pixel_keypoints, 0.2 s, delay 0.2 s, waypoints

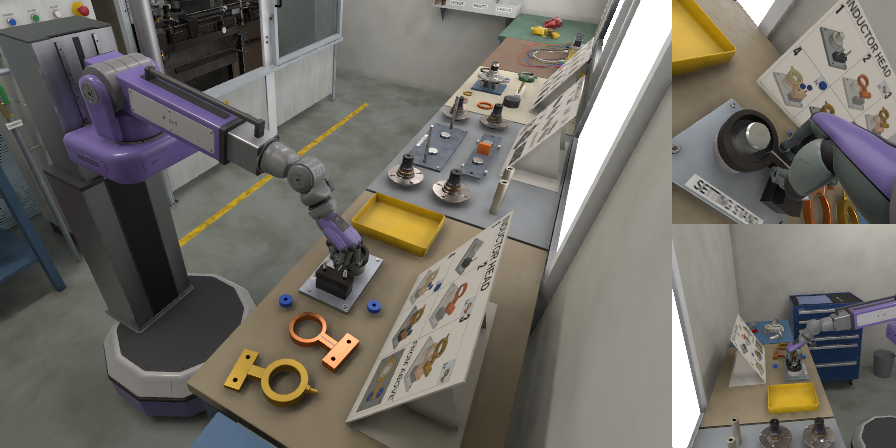R 15 96 961, -12 86 50, 87 34 -36, 15, tips 16 33 122, 24 63 123, 5 64 122, -8 28 68, -17 30 59. Camera 1594, 4 -78 -62

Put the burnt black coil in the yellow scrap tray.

R512483485502547484510553490t507544469i496471489m500476487r500500497l500500499
